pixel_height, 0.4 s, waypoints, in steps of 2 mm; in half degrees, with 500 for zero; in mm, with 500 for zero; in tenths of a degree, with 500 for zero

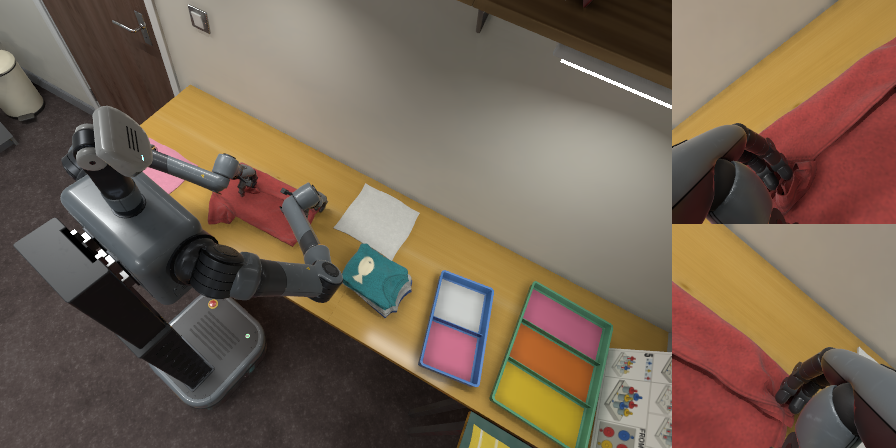R 42 1259 781, -9 99 -15, 48 17 86, 45, tips 17 16 124, 26 77 125, 6 78 124, -15 77 121. L -210 1258 867, -7 98 -16, -41 -17 -90, 45, tips 17 -16 124, 26 -77 124, 6 -78 124, -15 -78 121. Base. Camera 2115, 10 86 50, 99 -11 0

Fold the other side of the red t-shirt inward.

R305215428500500500500t500500500i500500500r500500500 L241194428500503500500t500500500i500500500m500500500r500500500 B500500500
